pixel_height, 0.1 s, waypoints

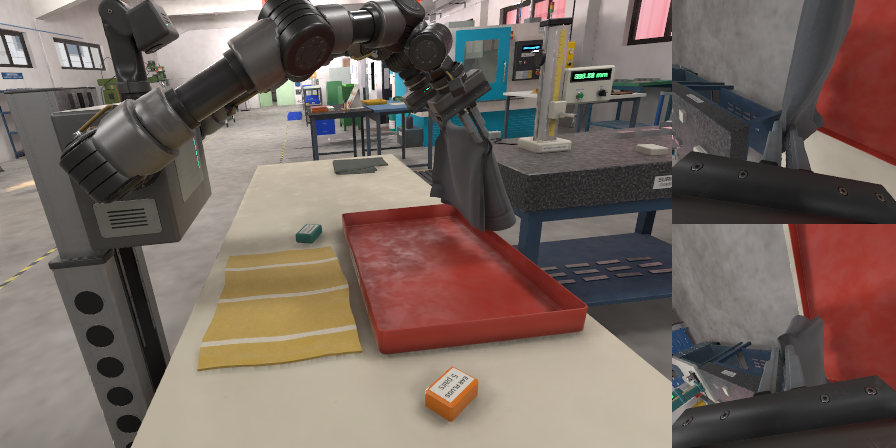R 296 140 853, 52 85 4, -85 53 -8, 6. L 276 141 1074, 52 85 5, -85 52 -7, 7. Base. Camera 444, -2 35 94, 100 7 0

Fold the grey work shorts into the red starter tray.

R479133306500500499498 L443122305500499499499 B500500500
